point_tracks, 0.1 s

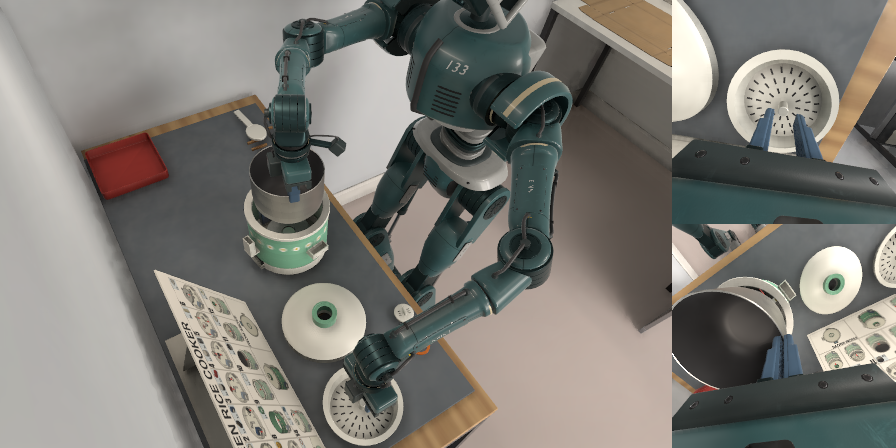R -86 -60 992, -4 61 79, 27 77 -57, 3. L 57 345 976, -4 61 79, 51 70 -50, 28. Base. Camera 1046, 5 -61 -79
0: (290.9, 150.4, 0.896)
1: (291.2, 189.2, 0.998)
2: (293.8, 197.6, 0.985)
10: (369.9, 375.3, 0.880)
11: (370.5, 407.9, 0.964)
12: (357.4, 386.6, 0.988)
base: (0.000, 0.000, 0.000)

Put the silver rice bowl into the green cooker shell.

0: (290.1, 156.3, 0.902)
1: (290.1, 193.7, 1.004)
2: (292.3, 201.2, 0.993)
10: (369.9, 375.1, 0.881)
11: (370.6, 407.8, 0.964)
12: (357.4, 386.6, 0.988)
